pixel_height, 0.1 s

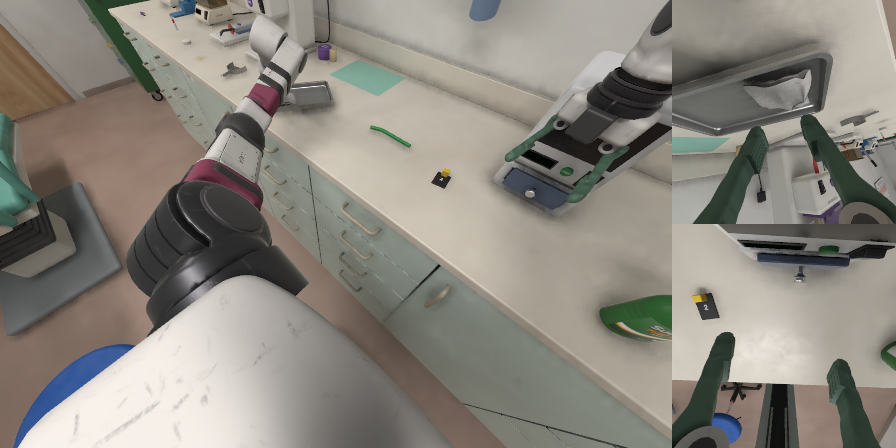R 360 278 284, 0 100 0, 54 0 -84, 100. L -171 345 749, -11 72 69, -99 1 -16, 38. Camera 424, 0 84 54, 100 0 0

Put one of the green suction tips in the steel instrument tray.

R543172146500500500500 L280078090499500500500
